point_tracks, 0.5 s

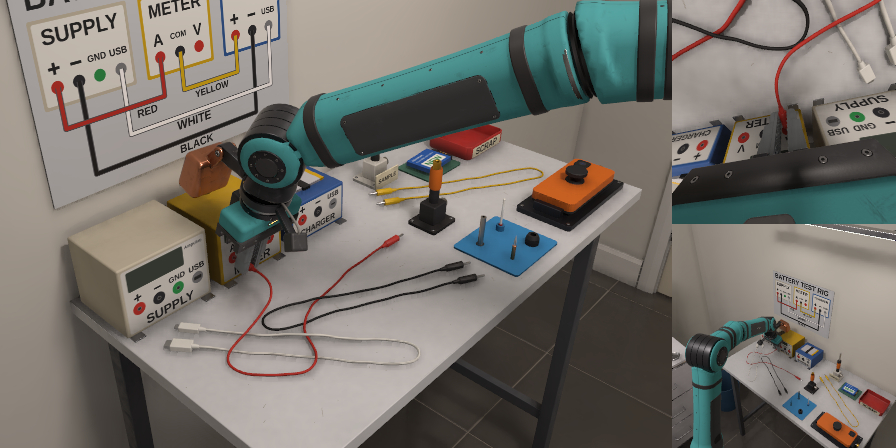R -128 54 1056, -26 67 70, -67 39 -63, 10. Camera 658, 1 -85 -53
0: (262.0, 203.0, 0.973)
1: (254.3, 255.8, 1.066)
2: (238.8, 264.5, 1.047)

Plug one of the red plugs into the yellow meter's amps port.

0: (254.1, 198.4, 0.980)
1: (244.1, 252.2, 1.070)
2: (233.7, 257.9, 1.057)
